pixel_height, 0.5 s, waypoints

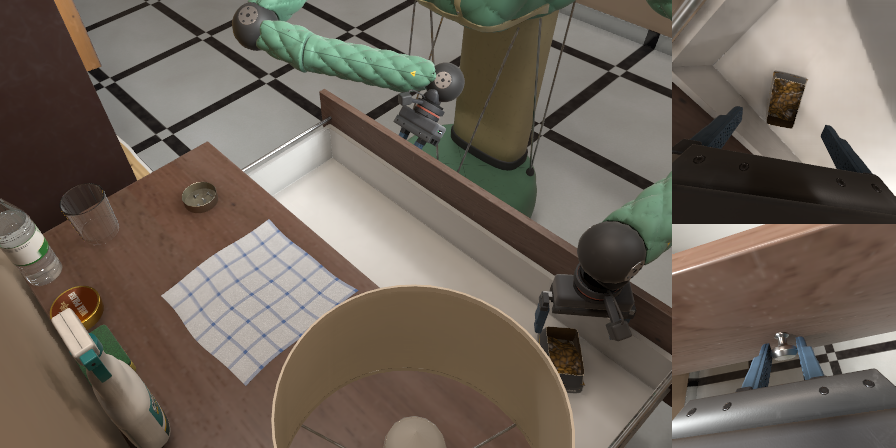R 82 933 1013, -53 70 -48, -66 1 75, 34. L 345 874 510, 0 100 0, -99 0 15, 110. Camera 1008, -5 75 66, 100 7 0

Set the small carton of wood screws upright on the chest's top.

R399159074502500500490 L569339097499500500500
